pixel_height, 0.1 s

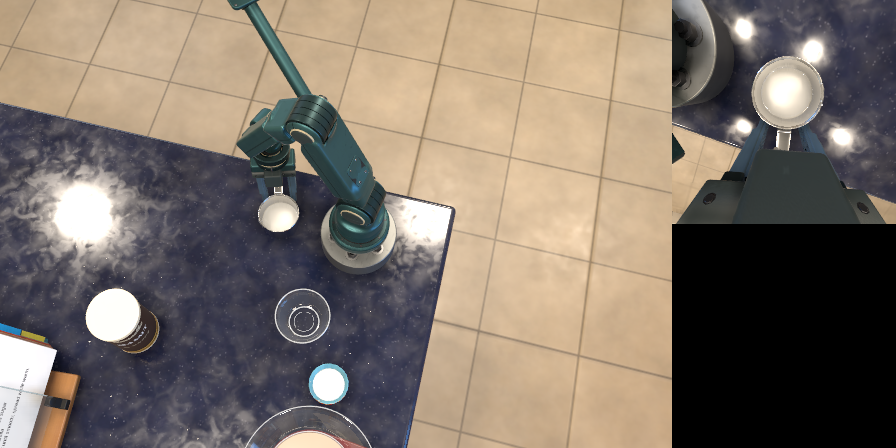R -123 1209 514, 1 99 -14, -100 0 -4, 44. Camera 1237, -1 94 35, 100 1 0

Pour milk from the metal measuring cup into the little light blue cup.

R278195029500500500500
